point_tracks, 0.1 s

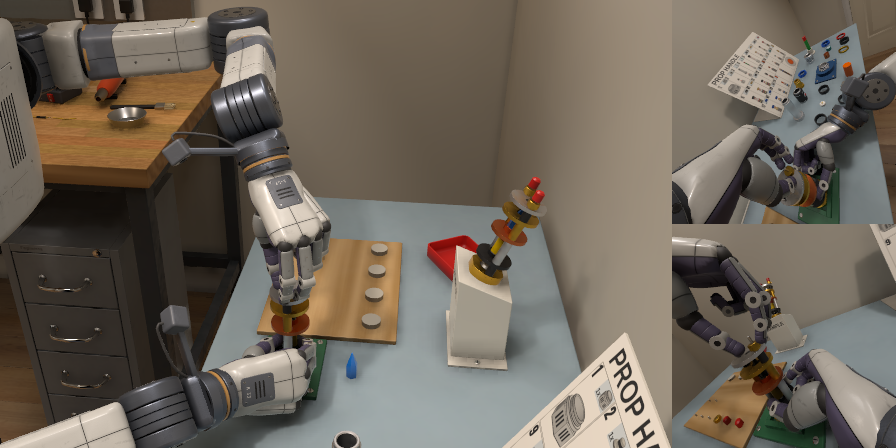R -60 160 949, 15 -15 98, 99 -4 -16, 7, tips 22 31 124, 17 63 125, 6 43 72, -10 40 64, -21 39 58. L -63 77 889, 1 87 49, -52 -41 75, 16, tips 15 -31 124, 24 -62 125, 7 -62 125, -10 -41 63, -22 -40 56. Base. Camera 1475, 1 -87 -50
0: (267.1, 377.4, 0.832)
1: (279.1, 344.9, 0.951)
2: (299.5, 344.6, 0.947)
3: (0.022, 0.031, 0.124)
4: (0.017, 0.063, 0.125)
5: (0.006, 0.043, 0.072)
6: (-0.010, 0.040, 0.064)
7: (-0.021, 0.039, 0.058)
10: (278.6, 198.5, 0.831)
11: (276.9, 278.5, 0.903)
12: (290.6, 292.3, 0.876)
13: (0.015, -0.031, 0.124)
14: (0.024, -0.062, 0.125)
15: (0.007, -0.062, 0.125)
16: (-0.010, -0.041, 0.063)
17: (-0.022, -0.040, 0.056)
base: (0.000, 0.000, 0.000)

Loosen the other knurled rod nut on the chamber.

0: (268.3, 384.5, 0.838)
1: (278.9, 352.7, 0.958)
2: (299.9, 352.6, 0.954)
3: (0.015, 0.030, 0.124)
4: (0.015, 0.063, 0.125)
10: (283.0, 199.9, 0.832)
11: (284.6, 279.1, 0.905)
12: (287.4, 295.1, 0.874)
16: (-0.010, -0.041, 0.064)
17: (-0.021, -0.039, 0.059)
